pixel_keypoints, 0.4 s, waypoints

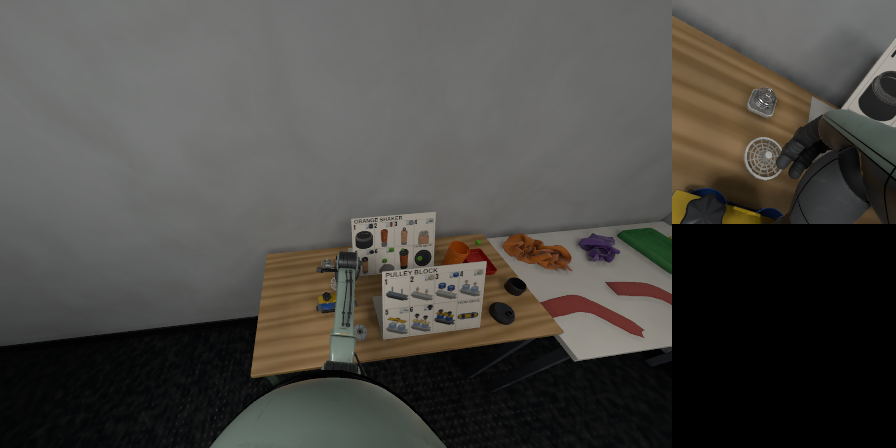R 24 265 978, -4 86 50, 11 -49 86, 68, tips 26 9 149, 30 96 150, 8 96 150, -13 49 79. Base. Head -5 43. Camera 977, 0 -73 -69

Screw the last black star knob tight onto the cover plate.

R508563457504606473510578474t495493500i500494500m500495500r500500499 B500500501
